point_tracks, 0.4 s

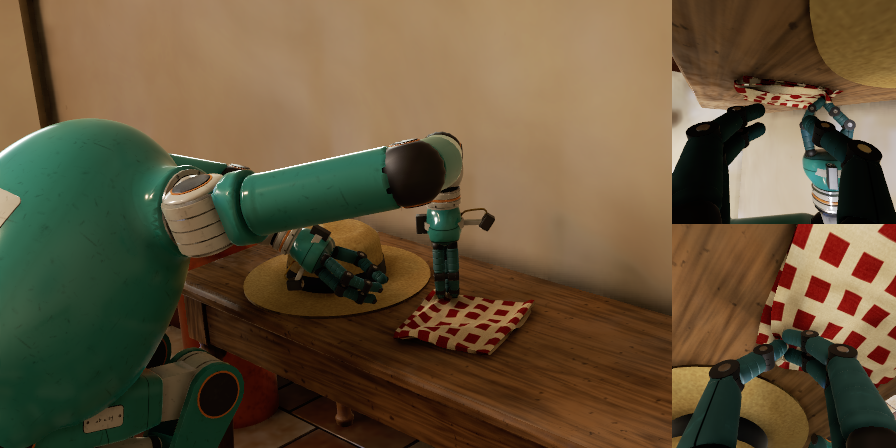R 188 109 1885, 8 96 29, -8 29 -95, 0, tips 0 -6 143, 12 6 145, -12 7 145. L 63 98 1828, 87 48 -7, 27 -35 90, 40, tips 0 29 146, 12 -28 147, -12 -28 147. Camera 1243, -8 -94 -34
0: (442.9, 219.9, 1.851)
1: (446.5, 286.0, 1.894)
2: (446.6, 290.1, 1.875)
3: (0.000, -0.006, 0.143)
4: (0.012, 0.006, 0.145)
5: (-0.012, 0.007, 0.145)
10: (309.4, 247.5, 1.837)
11: (377.7, 275.9, 1.855)
12: (369.0, 290.4, 1.801)
13: (0.000, 0.029, 0.146)
14: (0.012, -0.028, 0.147)
15: (-0.012, -0.028, 0.147)

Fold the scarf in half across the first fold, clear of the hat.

0: (442.7, 216.1, 1.848)
1: (446.3, 282.4, 1.892)
2: (446.5, 286.5, 1.873)
3: (0.000, -0.001, 0.141)
4: (0.012, 0.003, 0.144)
5: (-0.012, 0.002, 0.143)
14: (0.012, -0.027, 0.147)
